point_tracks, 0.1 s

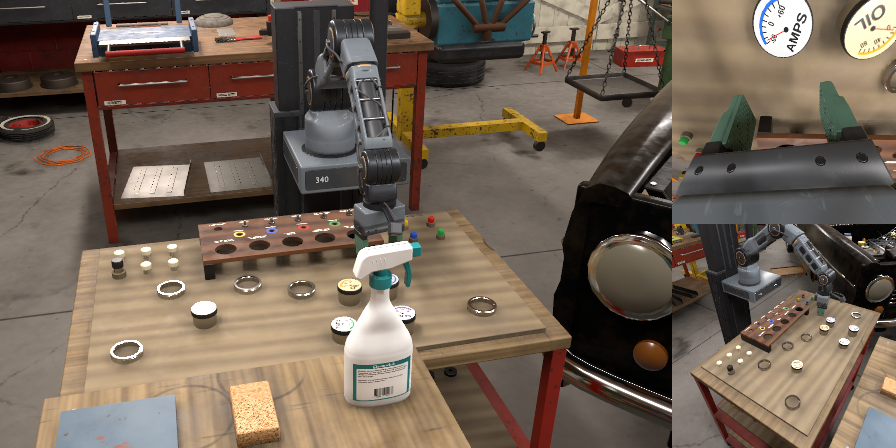R 91 52 1553, 1 90 44, -90 20 -38, 68. Base. Camera 845, 0 -89 -45
0: (378.7, 196.0, 1.500)
1: (395.4, 242.9, 1.570)
2: (359.2, 251.5, 1.536)
base: (0.000, 0.000, 0.000)

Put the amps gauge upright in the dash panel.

0: (379.7, 195.9, 1.493)
1: (396.4, 242.9, 1.564)
2: (360.1, 251.6, 1.530)
